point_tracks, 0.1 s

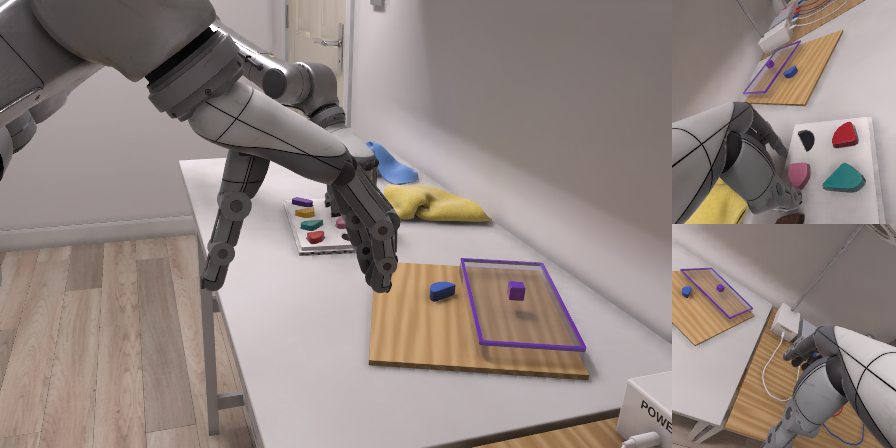R -32 33 493, -3 93 37, 99 -3 14, 104, tips 9 -10 133, 25 112 135, 7 113 135, -11 113 131. L 20 -25 1130, -1 94 34, -72 -24 65, 29, tips 13 -18 135, 16 -79 136, 6 -47 80, -11 -43 71. Base. Camera 1235, 2 -93 -37
0: (293.5, 110.3, 0.449)
1: (210.9, 268.8, 0.484)
2: (372.1, 262.9, 0.502)
3: (0.009, -0.010, 0.133)
4: (0.025, 0.112, 0.135)
5: (0.007, 0.113, 0.135)
6: (-0.011, 0.113, 0.131)
10: (347.5, 141.5, 1.090)
11: (336.6, 205.7, 1.146)
12: (357.0, 211.9, 1.114)
13: (0.013, -0.018, 0.135)
14: (0.016, -0.079, 0.136)
15: (0.006, -0.047, 0.080)
16: (-0.011, -0.043, 0.071)
base: (0.000, 0.000, 0.000)

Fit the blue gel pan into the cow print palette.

0: (293.4, 110.6, 0.448)
1: (210.8, 269.2, 0.484)
2: (372.1, 263.2, 0.502)
10: (356.6, 135.0, 1.057)
11: (346.0, 201.4, 1.113)
12: (365.6, 207.4, 1.083)
13: (0.014, -0.021, 0.135)
14: (0.016, -0.079, 0.135)
